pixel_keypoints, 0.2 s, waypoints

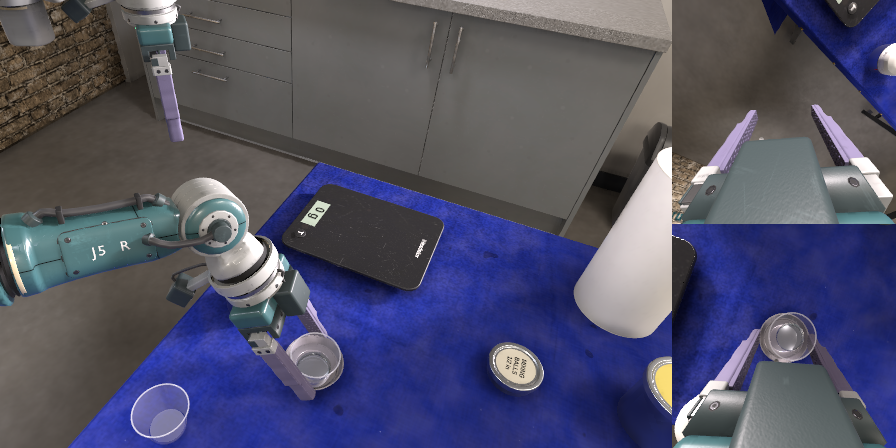R -29 160 534, 37 73 58, -16 66 -73, 67. L -237 -155 656, -5 74 67, 35 64 -68, 80. Camera 499, 5 -74 -67

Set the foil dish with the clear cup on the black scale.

R428589476481646477468740481 L319212499
